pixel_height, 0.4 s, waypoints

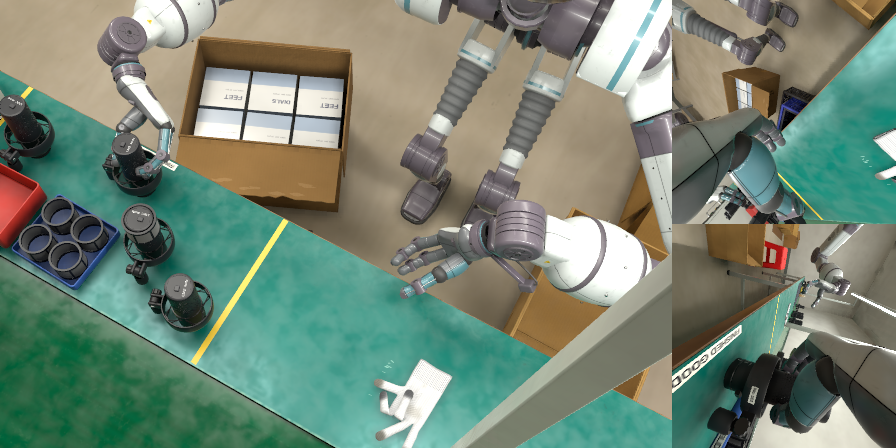R -364 1338 750, -36 34 -87, 92 -5 -40, 43, tips 22 24 153, 30 88 154, 6 86 154. L 178 1314 504, -82 43 -38, -2 -69 -72, 89, tips 21 -3 153, 30 -113 155, 5 -113 155. Camera 1438, 3 91 42, 100 -3 0

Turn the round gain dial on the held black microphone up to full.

R134165093500500500485t503537489i499475493m500491497 L406276124500500500499t500500500i500500500m500500500
